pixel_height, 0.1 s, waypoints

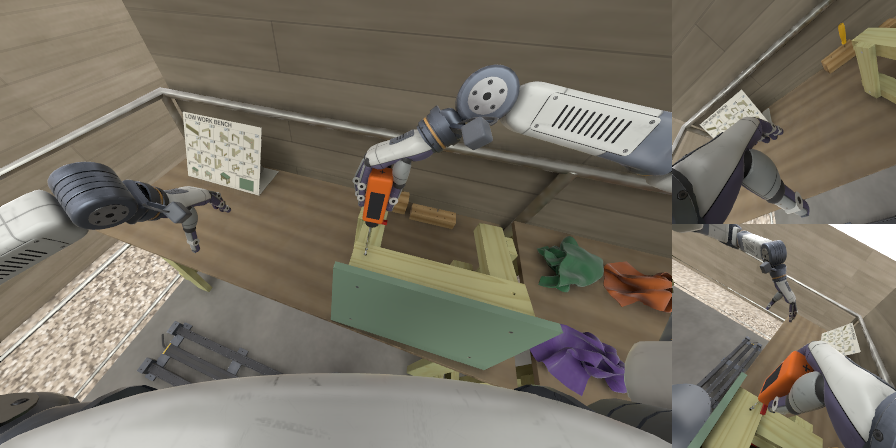R 76 316 306, -14 97 -21, -96 -8 27, 37, tips 13 18 128, 22 70 128, 2 70 130, -10 43 56, -22 41 51. L -291 417 319, 0 100 0, -25 0 -97, 96, tips 15 13 123, 21 -106 124, 4 -106 126, -12 -107 121, -28 -105 102. Base. Head 0 52. Camera 765, 0 79 62, 100 0 0

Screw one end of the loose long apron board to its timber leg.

R374202441500501499485t501518498i500492498m501489497r500500500l501499501 L211225348501501500500i500500500m499500500r499500500l500500500 B500500500 E499500
